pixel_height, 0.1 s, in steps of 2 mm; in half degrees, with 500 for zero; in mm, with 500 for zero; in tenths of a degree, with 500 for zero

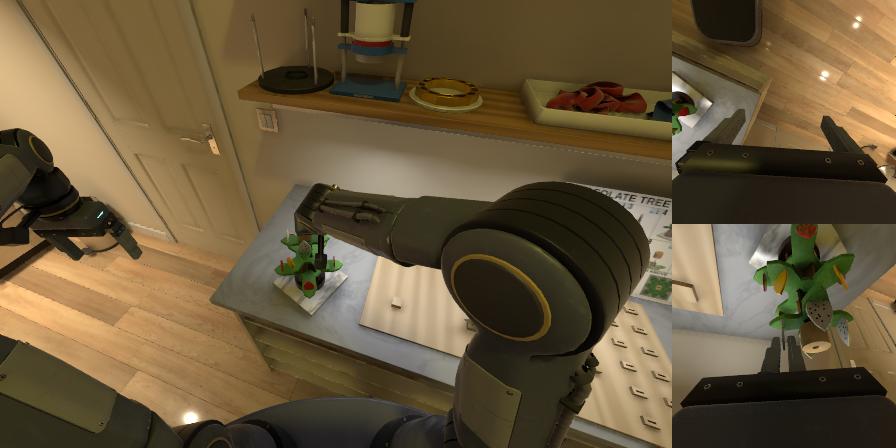R -37 480 458, -5 82 58, -99 0 -10, 10. L -473 423 335, 0 100 0, -100 0 -3, 110. Base. Camera 1586, 0 71 70, 100 0 0

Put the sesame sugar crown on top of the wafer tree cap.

R320223561500500500500 L105252581 B500500500
